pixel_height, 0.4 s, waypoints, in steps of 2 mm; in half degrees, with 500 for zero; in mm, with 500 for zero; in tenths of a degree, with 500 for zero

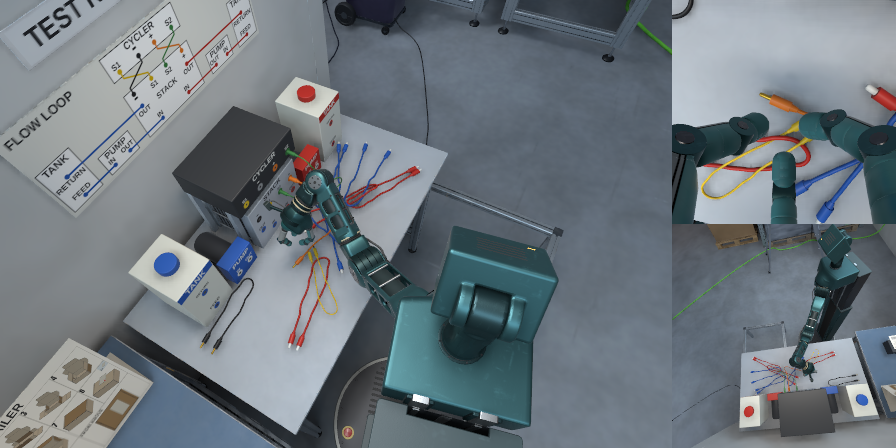R -199 1107 596, -18 98 -7, 76 19 62, 27, tips 0 -22 153, 19 11 153, -19 11 153. Base. Camera 2055, -6 86 50, 100 6 0

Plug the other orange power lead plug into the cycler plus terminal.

R296252438496479494501t500500500i500500500m500500500 B500500500
